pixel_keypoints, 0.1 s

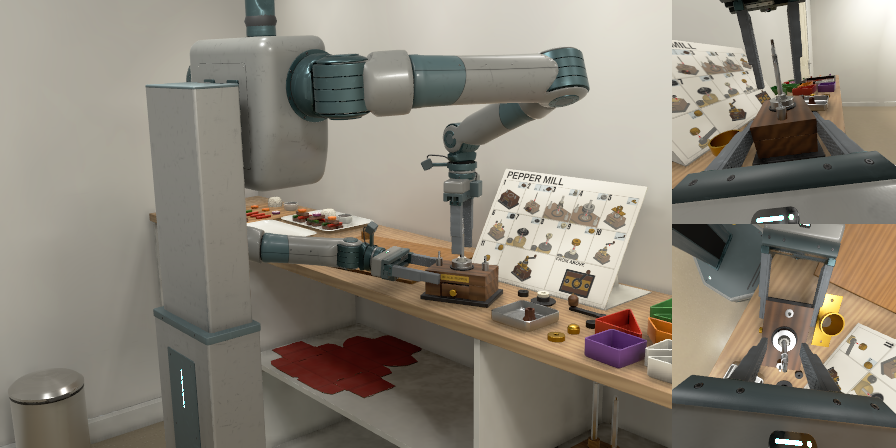R 301 51 1895, 3 97 22, 47 -21 86, 60. L 262 118 1935, 88 16 -46, -48 21 -85, 100. Base. Camera 607, -3 -97 -22

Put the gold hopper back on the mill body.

R624455500619535502629524498 L561557500597579502613562498 B500500500
